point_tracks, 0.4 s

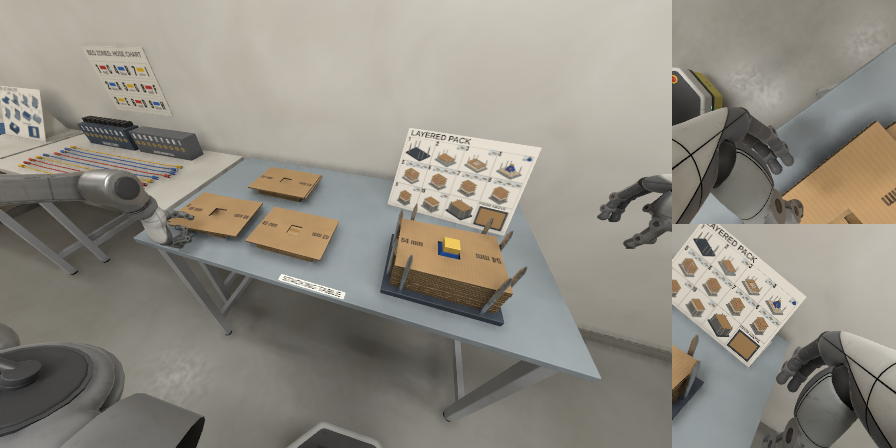R 550 7 433, 1 69 72, 33 -68 65, 56, tips 13 15 134, 26 87 135, 7 87 135, -11 43 71. L -461 7 699, 26 -8 96, 18 -98 -13, 38, tips 14 -24 134, 26 -77 135, 6 -77 135, -11 -44 71. Base. Head 14 41. Camera 556, 0 -75 -66
0: (690.4, 173.5, 0.346)
1: (630.4, 241.0, 0.408)
2: (610.5, 213.5, 0.457)
3: (0.013, 0.015, 0.134)
4: (0.026, 0.087, 0.135)
5: (0.007, 0.087, 0.135)
6: (-0.011, 0.043, 0.071)
10: (145.8, 229.6, 0.583)
11: (187.9, 216.3, 0.695)
12: (186.2, 234.3, 0.702)
13: (0.014, -0.024, 0.134)
14: (0.026, -0.077, 0.135)
15: (0.006, -0.077, 0.135)
16: (-0.011, -0.044, 0.071)
base: (0.000, 0.000, 0.000)
head: (0.250, 0.721)

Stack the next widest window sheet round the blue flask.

0: (689.9, 173.4, 0.346)
1: (630.1, 240.9, 0.408)
2: (610.2, 213.4, 0.458)
4: (0.026, 0.087, 0.136)
5: (0.007, 0.086, 0.135)
6: (-0.011, 0.043, 0.070)
10: (134.2, 226.3, 0.595)
11: (177.2, 213.6, 0.707)
12: (175.7, 231.3, 0.715)
13: (0.014, -0.023, 0.134)
14: (0.025, -0.077, 0.135)
head: (0.248, 0.722)
